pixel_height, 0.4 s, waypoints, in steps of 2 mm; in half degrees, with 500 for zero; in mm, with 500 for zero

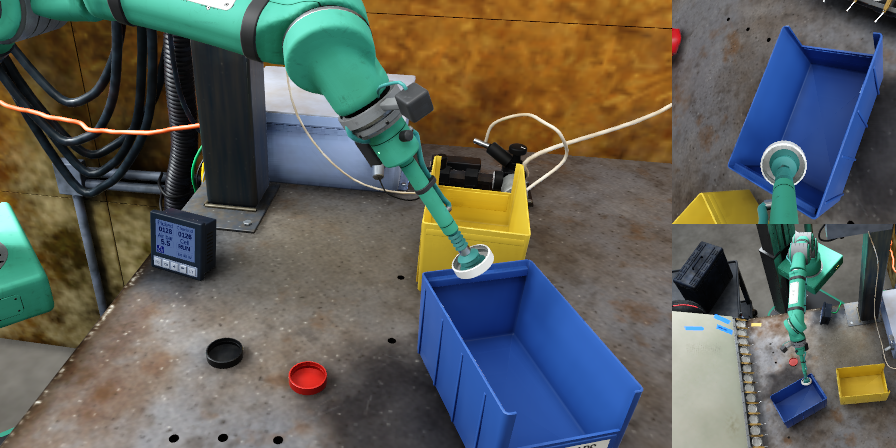R 166 409 595, 57 82 -6, -64 39 -66, 0. Camera 1473, 1 51 86, 100 -1 0

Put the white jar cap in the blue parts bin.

R499270530500500498500
